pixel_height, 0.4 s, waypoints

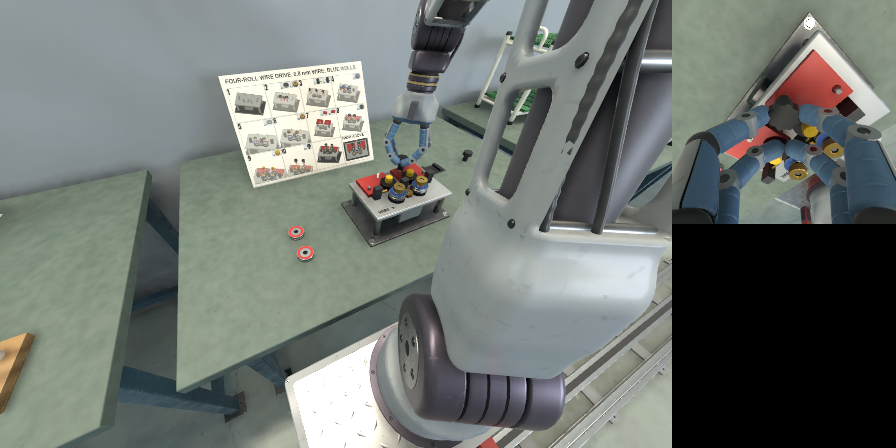R 165 307 498, -7 99 -14, 92 0 -40, 23, tips 18 -19 146, 18 20 147, -18 8 143, -18 -8 143. Base. Head -24 48. Camera 443, 0 74 67, 100 0 0

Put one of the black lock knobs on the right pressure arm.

R397156136500607501484t500508497i498488496m500500500r500500500 B500499500 E499500
